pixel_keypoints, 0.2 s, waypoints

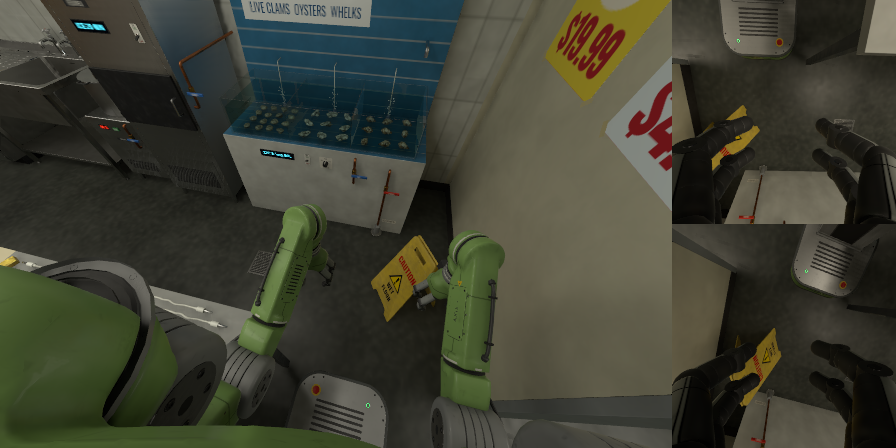R 274 212 668, 0 61 79, -99 8 -7, 54, tips 18 -35 147, 18 35 147, -18 35 146, -18 -35 146. L -69 152 712, -1 61 79, -97 -19 14, 63, tips 18 39 147, 18 -39 147, -18 -39 147, -18 39 147. Base. Camera 1659, 0 -61 -79

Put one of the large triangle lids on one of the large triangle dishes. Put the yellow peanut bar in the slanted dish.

R612584499607610499584613500t500500500i500500500m500500500r500500500 L473544500462569501491579499t500500500i500500500m500500499r500500500 B577500500
